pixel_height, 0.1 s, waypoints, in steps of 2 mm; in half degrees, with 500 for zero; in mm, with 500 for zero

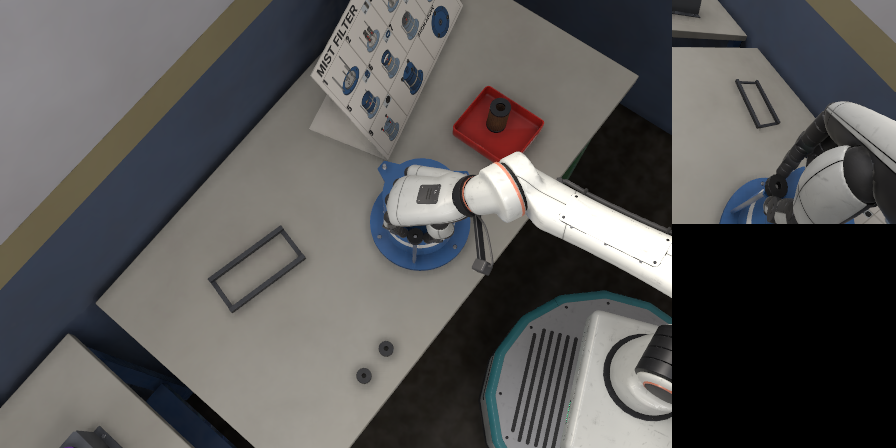R 30 1254 394, -1 100 0, -96 0 26, 13, tips 21 42 176, 22 90 178, 9 63 99, -14 59 87, -30 57 79. Camera 2308, -9 95 31, 100 9 0

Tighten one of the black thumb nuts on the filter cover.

R415233527500500500502t489500499i511500499m500500498r500500499l500500500
